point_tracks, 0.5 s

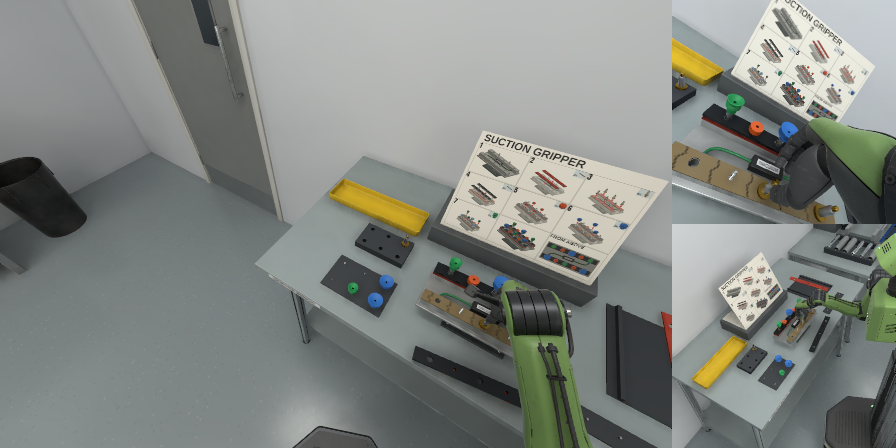R 357 200 622, 1 67 74, 68 -55 49, 23, tips 15 28 125, 24 66 126, 6 66 125, -10 40 66. Base. Camera 1597, 0 -67 -74
0: (519.4, 285.1, 0.533)
1: (489.5, 318.6, 0.612)
2: (497.0, 305.1, 0.633)
3: (0.015, 0.028, 0.125)
4: (0.024, 0.066, 0.126)
5: (0.006, 0.066, 0.125)
6: (-0.010, 0.040, 0.066)
base: (0.000, 0.000, 0.000)

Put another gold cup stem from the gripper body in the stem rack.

0: (510.6, 295.6, 0.562)
1: (483.4, 326.6, 0.640)
2: (490.0, 312.9, 0.662)
3: (0.015, 0.027, 0.125)
4: (0.024, 0.065, 0.126)
5: (0.006, 0.066, 0.126)
6: (-0.010, 0.041, 0.065)
